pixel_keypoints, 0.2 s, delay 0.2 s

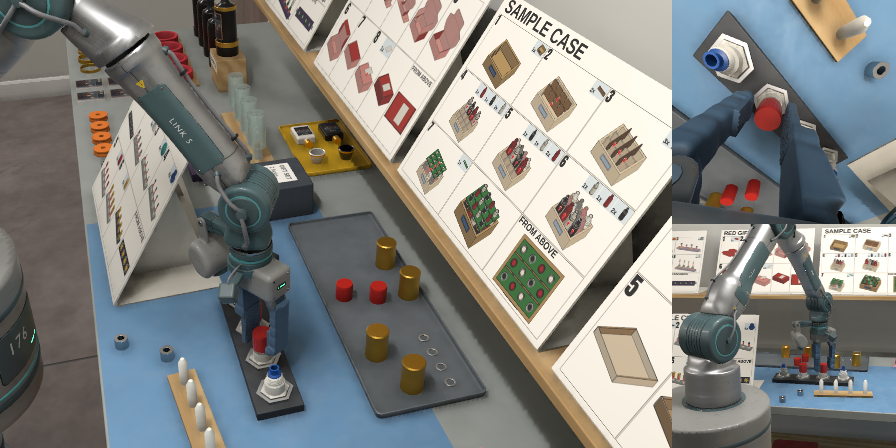R -129 171 1245, -3 84 55, -78 -37 51, 38. Base. Camera 881, 2 -84 -54

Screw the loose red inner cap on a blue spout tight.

R414572498432673501400655494 B500500500
